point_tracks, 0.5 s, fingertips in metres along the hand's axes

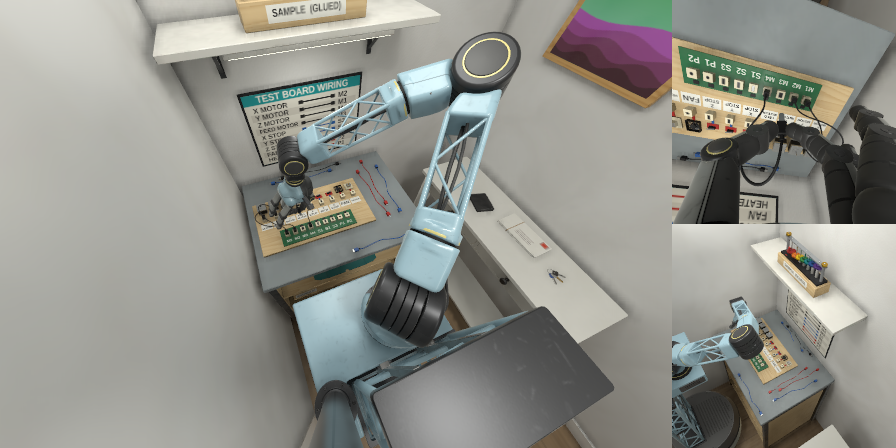R -147 -60 865, -10 45 89, -84 44 -32, 8, tips 0 -19 176, 30 94 176, 0 12 177, -30 95 176. Base. Camera 900, 0 -54 -84
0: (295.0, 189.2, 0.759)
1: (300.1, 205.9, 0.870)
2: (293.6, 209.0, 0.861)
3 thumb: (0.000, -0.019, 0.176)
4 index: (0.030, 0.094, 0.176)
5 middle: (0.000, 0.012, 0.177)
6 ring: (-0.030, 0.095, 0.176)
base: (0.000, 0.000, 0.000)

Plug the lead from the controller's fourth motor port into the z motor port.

0: (289.1, 190.6, 0.768)
1: (291.4, 199.9, 0.885)
2: (286.6, 201.7, 0.880)
3 thumb: (0.000, -0.006, 0.171)
4 index: (0.030, 0.095, 0.176)
5 middle: (0.000, -0.008, 0.169)
6 ring: (-0.030, 0.094, 0.176)
